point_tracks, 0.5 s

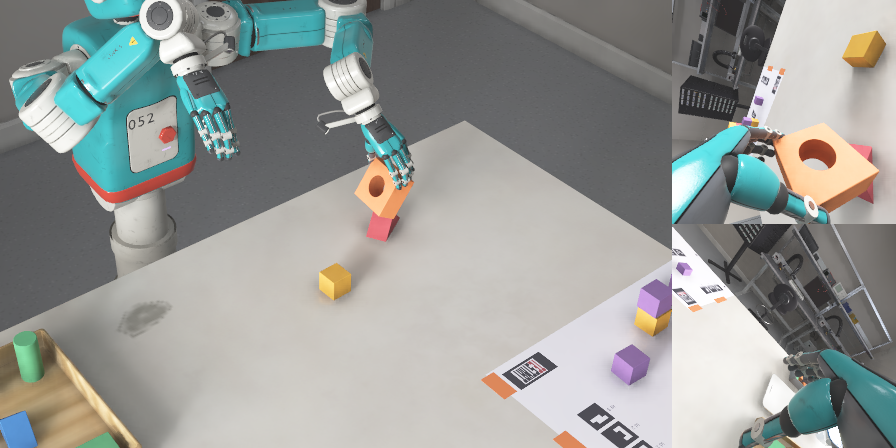R -146 -107 1417, 9 84 54, 50 43 -75, 63, tips 10 -8 81, 14 69 82, 3 70 83, -8 70 80, -19 69 68. L 79 -81 1761, 16 70 70, -57 -51 64, 63, tips 10 9 81, 14 -68 82, 3 -68 82, -9 -64 80, -19 -61 71. Camera 1143, 1 -79 -62
0: (204.8, 51.2, 1.352)
1: (205.6, 126.7, 1.448)
2: (233.6, 151.1, 1.385)
3: (0.010, -0.008, 0.081)
4: (0.014, 0.069, 0.082)
5: (0.003, 0.070, 0.083)
6: (-0.008, 0.070, 0.080)
7: (-0.019, 0.069, 0.068)
10: (375.0, 112.9, 1.677)
11: (369.7, 158.7, 1.788)
12: (401.5, 184.3, 1.735)
13: (0.010, 0.009, 0.081)
14: (0.014, -0.068, 0.082)
15: (0.003, -0.068, 0.082)
16: (-0.009, -0.064, 0.080)
17: (-0.019, -0.061, 0.071)

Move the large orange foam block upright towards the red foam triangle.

0: (204.7, 51.1, 1.352)
1: (205.6, 126.6, 1.448)
2: (233.6, 151.0, 1.385)
10: (407.1, 123.7, 1.694)
11: (424.7, 147.8, 1.810)
12: (455.0, 168.7, 1.765)
13: (0.010, -0.016, 0.084)
14: (0.013, -0.053, 0.084)
15: (0.003, -0.060, 0.083)
16: (-0.009, -0.062, 0.080)
17: (-0.019, -0.061, 0.072)
